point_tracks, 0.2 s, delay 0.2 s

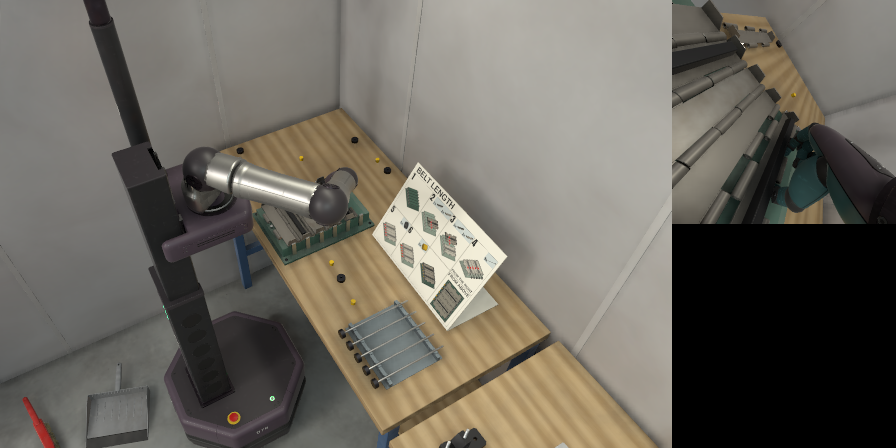R 13 -94 1966, 26 50 82, -50 -66 56, 28, tips 13 17 124, 14 78 125, 6 43 74, -10 40 64, -22 39 58. Base. Camera 1488, 1 -66 -75
0: (329.2, 175.1, 1.867)
1: (342.4, 199.8, 1.953)
2: (335.2, 190.8, 1.980)
3: (0.013, 0.017, 0.124)
4: (0.014, 0.078, 0.125)
5: (0.006, 0.043, 0.074)
6: (-0.010, 0.040, 0.064)
7: (-0.022, 0.039, 0.058)
base: (0.000, 0.000, 0.000)

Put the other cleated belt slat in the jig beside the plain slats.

0: (330.3, 174.0, 1.868)
1: (341.5, 196.6, 1.960)
2: (338.2, 192.5, 1.973)
3: (0.017, 0.039, 0.120)
4: (0.017, 0.057, 0.122)
5: (0.006, 0.043, 0.071)
6: (-0.010, 0.040, 0.063)
7: (-0.021, 0.039, 0.056)
